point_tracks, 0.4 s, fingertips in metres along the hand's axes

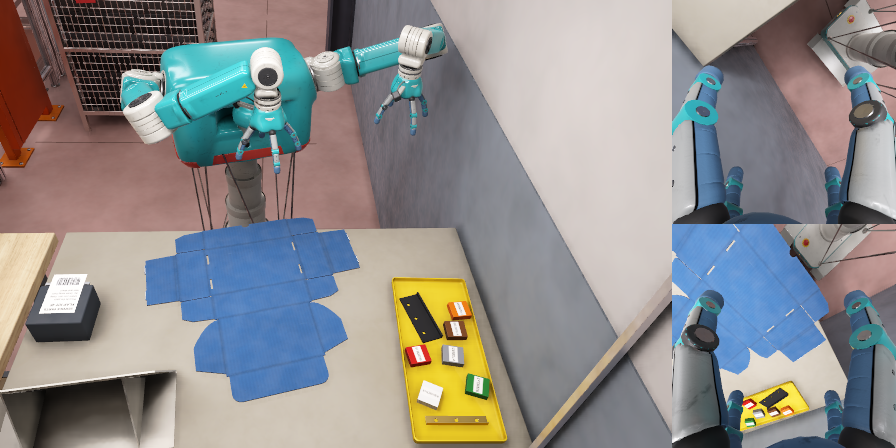R -161 -176 1221, -7 71 70, 94 -19 29, 126, tips 0 -73 123, 72 0 123, 0 72 123, -72 0 123. L 181 -296 1399, -7 71 70, -94 19 -29, 126, tips 0 73 123, 73 0 123, 0 -73 123, -73 0 123. Base. Camera 1061, 7 -71 -70
0: (266.9, 106.4, 1.137)
1: (238.0, 154.5, 1.200)
2: (297.3, 145.4, 1.242)
3 thumb: (0.000, -0.073, 0.123)
4 index: (0.072, 0.000, 0.123)
5 middle: (0.000, 0.072, 0.123)
6 ring: (-0.072, 0.000, 0.123)
10: (407.9, 75.7, 1.315)
11: (376.3, 119.1, 1.378)
12: (424.0, 112.2, 1.420)
13 thumb: (0.000, 0.073, 0.123)
14 index: (0.073, 0.000, 0.123)
15 middle: (0.000, -0.073, 0.123)
16 ring: (-0.073, 0.000, 0.123)
base: (0.000, 0.000, 0.000)

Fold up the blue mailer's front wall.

0: (260.5, 115.2, 1.165)
1: (235.3, 164.2, 1.223)
2: (290.4, 152.3, 1.269)
3 thumb: (0.000, -0.067, 0.123)
4 index: (0.068, 0.000, 0.124)
5 middle: (0.000, 0.068, 0.124)
6 ring: (-0.068, 0.000, 0.124)
10: (397.5, 88.0, 1.311)
11: (370.5, 132.8, 1.363)
12: (407.5, 123.4, 1.420)
13 thumb: (0.000, 0.059, 0.126)
14 index: (0.054, 0.000, 0.128)
15 middle: (0.000, -0.054, 0.128)
16 ring: (-0.054, 0.000, 0.128)
base: (0.002, 0.000, 0.001)
